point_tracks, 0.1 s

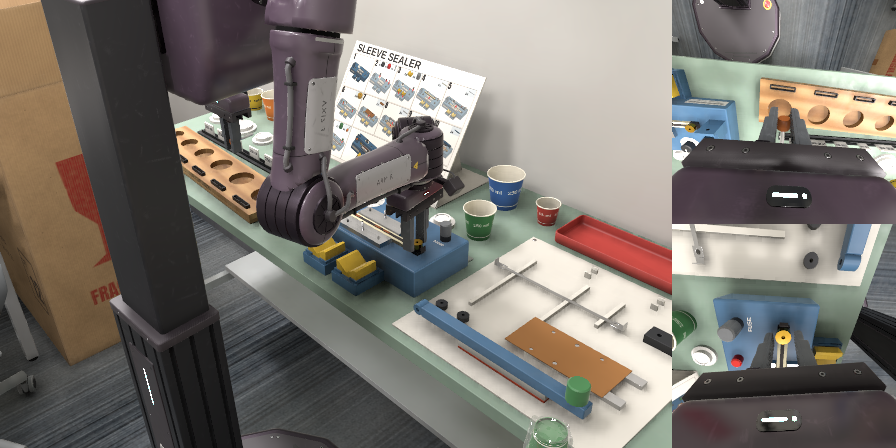R 146 30 1272, 6 85 52, -67 42 -62, 29. L -222 -170 1479, 6 85 52, -64 -37 68, 17. Base. Camera 779, -6 -85 -52
0: (414.1, 181.7, 1.210)
1: (421.7, 233.3, 1.287)
2: (406.0, 244.7, 1.257)
10: (224.2, 90.9, 1.417)
11: (227.5, 141.6, 1.492)
12: (236.6, 146.5, 1.467)
base: (0.000, 0.000, 0.000)

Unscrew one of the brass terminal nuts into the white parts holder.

0: (414.7, 180.9, 1.210)
1: (425.9, 234.6, 1.281)
2: (403.1, 241.7, 1.265)
10: (224.2, 90.9, 1.417)
11: (229.5, 142.7, 1.486)
12: (234.5, 145.4, 1.473)
